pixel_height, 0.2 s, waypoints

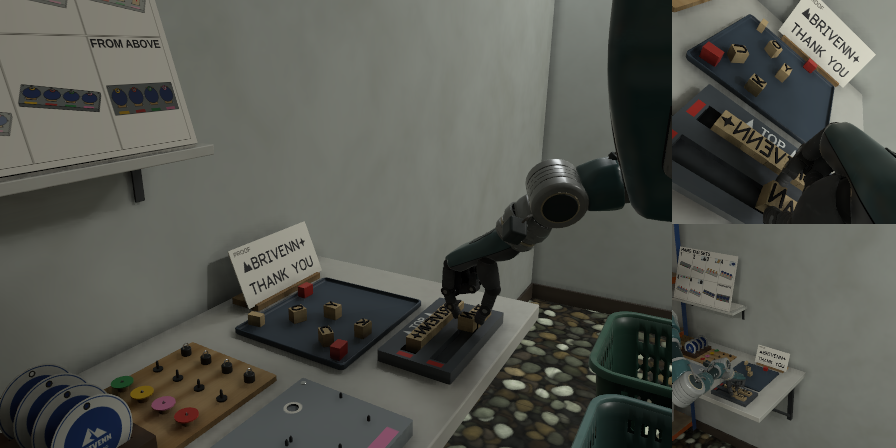R 189 367 742, 0 100 1, -81 -1 58, 10, tips 15 29 124, 16 63 125, 7 45 63, -10 43 56, -22 42 51. Base. Camera 412, -1 29 96, 100 3 0

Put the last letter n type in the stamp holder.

R468312045501500501490t500509498i501491497m500500500r500499500l501500500 B500500500
